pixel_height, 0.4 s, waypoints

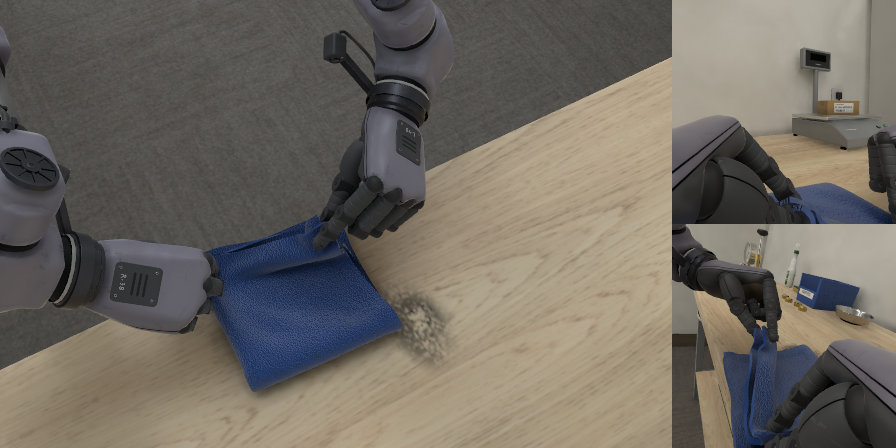R -95 708 343, 27 90 35, 96 -20 -22, 0, tips 14 35 125, 21 51 126, 5 45 63, -12 43 56, -28 40 51. L 25 677 376, -55 64 -53, -29 45 84, 0, tips 13 -39 126, 21 -54 127, 5 -45 63, -12 -43 55, -28 -40 51. Base. Camera 740, 4 87 50, 100 -5 0

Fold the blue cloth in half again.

R203270037500500500506t501495499i501513500m500498509r500498506l501497507 L326234063t503483495i498517493 B500500500
